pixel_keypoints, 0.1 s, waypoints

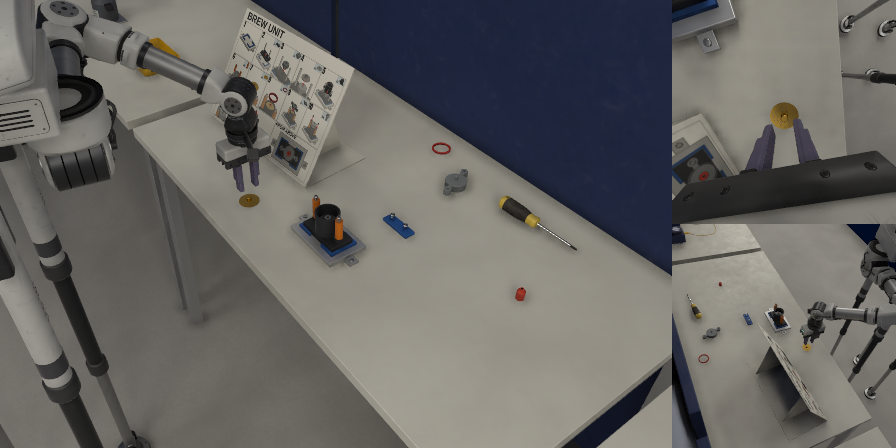R -201 -94 1520, 0 75 66, -82 38 -43, 26. Base. Camera 988, 0 -75 -66

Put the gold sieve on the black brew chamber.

R407383509421442508403453508 B500500500
